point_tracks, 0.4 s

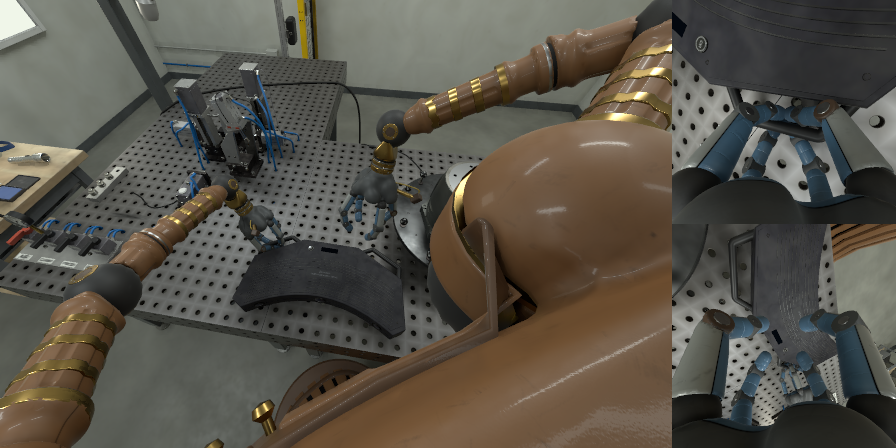R 82 5 743, -18 79 58, -95 1 -31, 65, tips 0 -42 179, 42 0 179, 0 42 179, -42 0 179. L -221 80 953, 46 69 56, -34 72 -61, 7, tips 0 13 175, 11 2 177, -1 -13 177, -9 0 175. Camera 844, 0 -58 -81
0: (373.9, 189.2, 0.674)
1: (375.8, 224.5, 0.756)
2: (349.4, 224.8, 0.730)
3: (0.000, -0.042, 0.179)
4: (0.042, 0.000, 0.179)
5: (0.000, 0.042, 0.179)
6: (-0.042, 0.000, 0.179)
10: (256.7, 222.1, 0.886)
11: (275.0, 246.8, 0.945)
12: (278.4, 241.4, 0.961)
13: (0.000, 0.013, 0.175)
14: (0.011, 0.002, 0.177)
15: (-0.001, -0.013, 0.177)
16: (-0.009, 0.000, 0.175)

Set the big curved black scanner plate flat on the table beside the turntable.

0: (374.3, 189.0, 0.673)
1: (376.1, 224.4, 0.756)
2: (349.9, 224.6, 0.730)
4: (0.043, 0.000, 0.179)
5: (0.000, 0.043, 0.179)
10: (256.4, 221.6, 0.883)
11: (271.8, 251.4, 0.927)
12: (281.4, 235.9, 0.973)
13: (0.000, 0.040, 0.179)
14: (0.034, 0.000, 0.179)
15: (0.000, -0.035, 0.179)
16: (-0.033, 0.000, 0.179)
